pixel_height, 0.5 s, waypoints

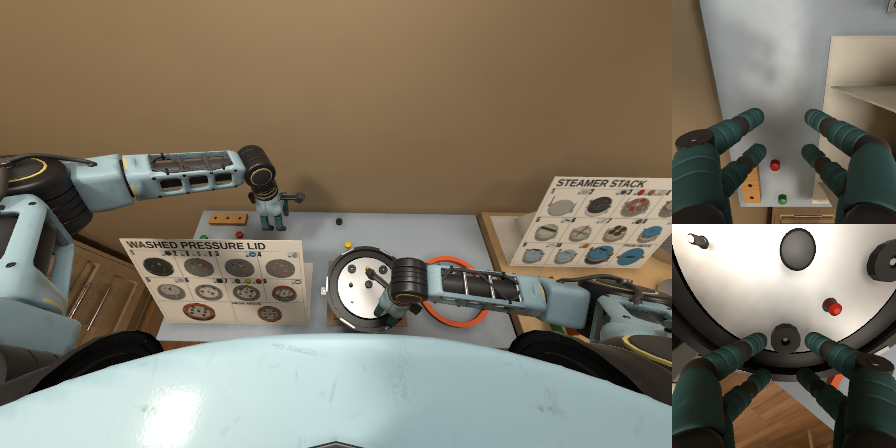R 151 637 105, 7 100 -5, 65 -1 76, 31, tips 19 -22 130, 19 26 131, -19 20 131, -19 -20 130. L -171 573 340, 0 100 0, -3 0 -100, 34, tips 18 25 131, 19 -25 131, -19 -25 131, -19 25 131. Base. Head 0 60. Camera 730, 0 87 49, 100 0 0

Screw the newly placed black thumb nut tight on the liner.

R391299091500384500488t500505501i500492500m500498500r500503500 L278219156500500500499t500501500i500500500m500500500r500500500 B500500500
